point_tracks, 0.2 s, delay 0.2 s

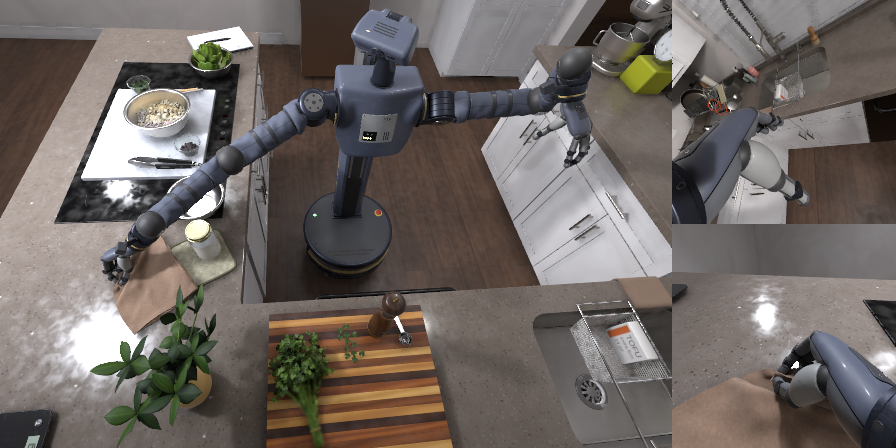R -646 170 961, -14 91 39, -99 -16 1, 0, tips 17 37 122, 17 56 122, 7 44 68, -10 40 61, -21 40 55. L 618 -212 919, -8 53 85, -50 -76 42, 96, tips 15 12 123, 21 -106 124, 4 -106 125, -13 -107 122, -28 -104 102. Camera 965, 7 -53 -85
0: (113.3, 244.2, 0.914)
1: (121.6, 280.4, 0.960)
2: (115.0, 279.4, 0.961)
3: (0.017, 0.037, 0.122)
4: (0.017, 0.056, 0.122)
5: (0.007, 0.044, 0.068)
6: (-0.010, 0.040, 0.061)
7: (-0.021, 0.040, 0.055)
10: (582.2, 114.4, 0.817)
11: (536.1, 135.5, 0.944)
12: (568.0, 162.3, 0.894)
13: (0.015, 0.012, 0.123)
14: (0.021, -0.106, 0.124)
15: (0.004, -0.106, 0.125)
16: (-0.013, -0.107, 0.122)
17: (-0.028, -0.104, 0.102)

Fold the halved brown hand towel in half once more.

0: (111.3, 244.5, 0.915)
1: (119.8, 280.7, 0.962)
2: (113.2, 279.6, 0.962)
3: (0.017, 0.052, 0.117)
4: (0.019, 0.044, 0.118)
5: (0.007, 0.044, 0.063)
6: (-0.010, 0.041, 0.057)
7: (-0.021, 0.041, 0.052)
10: (582.1, 114.5, 0.817)
11: (536.0, 135.6, 0.943)
12: (567.9, 162.4, 0.894)
